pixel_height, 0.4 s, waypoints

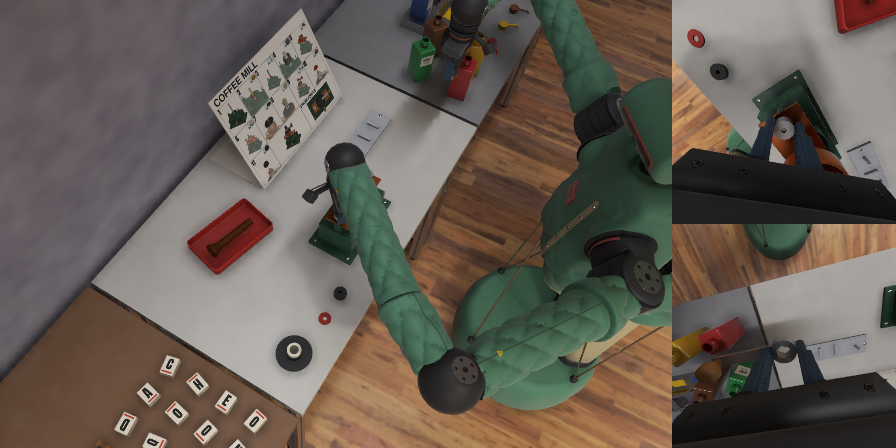R 358 1142 1160, 0 100 0, -51 0 -86, 33. L 63 1238 760, -1 100 0, -25 0 97, 26. Camera 1384, 4 86 51, 100 -4 0

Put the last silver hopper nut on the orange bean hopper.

R450069241500500500467 L338213140500500500514
